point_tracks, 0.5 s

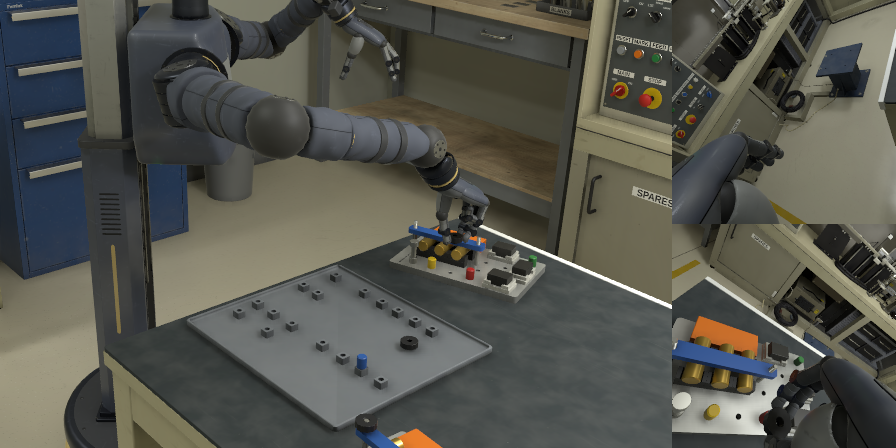R 221 21 1688, -4 92 40, 83 -20 52, 22, tips 15 27 124, 24 65 125, 6 64 125, -10 43 56, -22 42 51. L 76 -346 2133, -3 91 41, -100 -2 -4, 96, tips 15 12 123, 21 -106 124, 4 -106 125, -12 -107 122, -28 -104 102. Base. Camera 802, 3 -91 -41
0: (460.6, 173.5, 1.640)
1: (445.9, 236.7, 1.677)
2: (463.3, 232.0, 1.699)
3: (0.015, 0.027, 0.124)
4: (0.024, 0.065, 0.125)
5: (0.006, 0.064, 0.125)
6: (-0.010, 0.043, 0.056)
7: (-0.022, 0.042, 0.051)
10: (370.1, 23.1, 2.085)
11: (342.8, 74.1, 2.131)
12: (392.4, 75.3, 2.135)
13: (0.015, 0.012, 0.123)
14: (0.021, -0.106, 0.124)
15: (0.004, -0.106, 0.125)
16: (-0.012, -0.107, 0.122)
17: (-0.028, -0.104, 0.102)
base: (0.000, 0.000, 0.000)

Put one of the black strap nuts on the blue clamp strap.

0: (486.3, 162.8, 1.698)
1: (474.4, 223.2, 1.740)
2: (486.0, 220.7, 1.752)
3: (0.016, 0.041, 0.121)
4: (0.023, 0.057, 0.123)
5: (0.006, 0.058, 0.123)
7: (-0.021, 0.041, 0.052)
10: (370.1, 23.1, 2.085)
11: (342.8, 74.0, 2.131)
12: (392.4, 75.3, 2.135)
